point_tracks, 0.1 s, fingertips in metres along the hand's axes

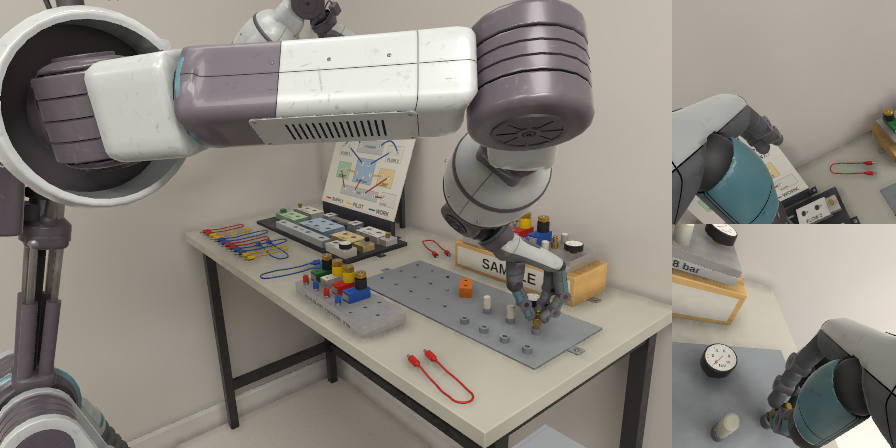R 389 169 979, 12 97 23, 99 -10 -10, 1, tips 22 47 153, 34 67 154, 9 70 155. L 53 -348 1306, 7 96 29, -78 23 -58, 119, tips 22 14 152, 30 -130 154, 6 -130 154. Camera 1372, -7 -96 -29
0: (533.2, 250.9, 0.952)
1: (529.6, 310.2, 0.980)
2: (540.5, 309.3, 0.978)
3 thumb: (0.022, 0.047, 0.153)
4 index: (0.034, 0.067, 0.154)
5 middle: (0.009, 0.070, 0.155)
10: (352.8, 39.9, 1.272)
11: (334.6, 91.1, 1.266)
12: (375.4, 86.9, 1.346)
13 thumb: (0.022, 0.014, 0.152)
14 index: (0.030, -0.130, 0.154)
15 middle: (0.006, -0.130, 0.154)

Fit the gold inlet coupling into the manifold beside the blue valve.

0: (530.9, 244.0, 0.950)
1: (527.6, 303.7, 0.978)
2: (538.2, 302.9, 0.976)
3 thumb: (0.022, 0.052, 0.151)
4 index: (0.033, 0.065, 0.153)
5 middle: (0.009, 0.066, 0.153)
10: (352.7, 39.9, 1.272)
11: (334.5, 91.1, 1.266)
12: (375.3, 86.9, 1.346)
